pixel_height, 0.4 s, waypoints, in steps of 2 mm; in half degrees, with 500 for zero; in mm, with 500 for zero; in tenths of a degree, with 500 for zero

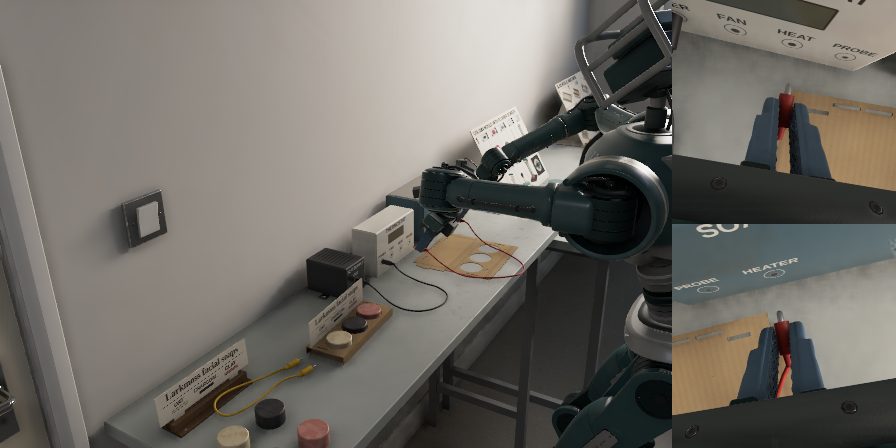R 324 698 1747, -41 87 28, 56 0 83, 11. L 196 697 1554, -41 87 29, 57 0 82, 11. Base. Camera 1604, -2 37 93, 100 4 0

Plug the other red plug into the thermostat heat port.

R457216453500500500489 L419245452500500500490 B500500500
